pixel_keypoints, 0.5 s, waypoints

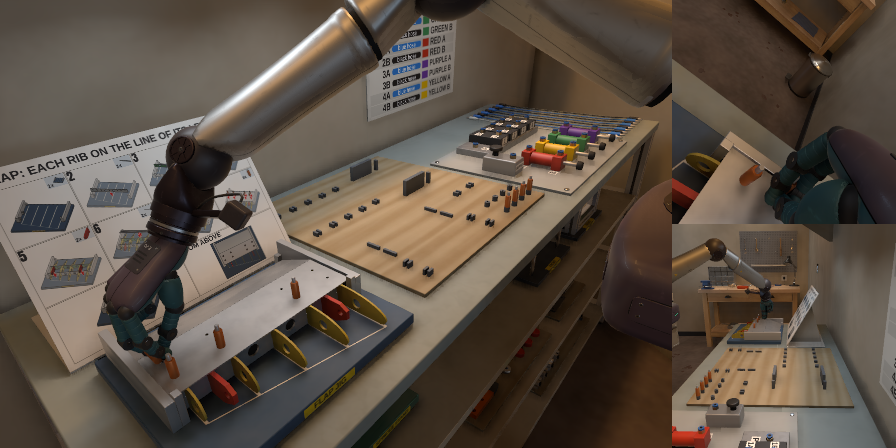R -212 151 542, 8 89 45, -67 38 -63, 0, tips 15 49 120, 24 49 123, 5 48 122, -10 43 56, -22 41 51. Base. Camera 444, -7 -89 -46

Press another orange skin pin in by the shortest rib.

R303560505337675505323688505t501500501i499499500m501499501r500500500l500500500 B500500500
